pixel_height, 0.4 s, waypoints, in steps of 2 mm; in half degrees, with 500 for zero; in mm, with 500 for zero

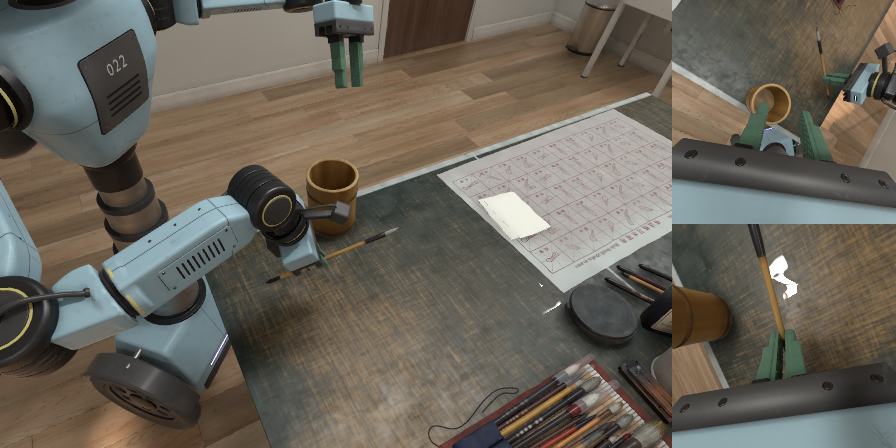R -15 570 454, 35 91 24, 25 16 -95, 6. L 33 369 699, 11 87 -48, -62 -32 -72, 38. Camera 1449, 2 73 69, 100 -3 0

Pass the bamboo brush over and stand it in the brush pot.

R327203474525485460494 L353083546462526484500
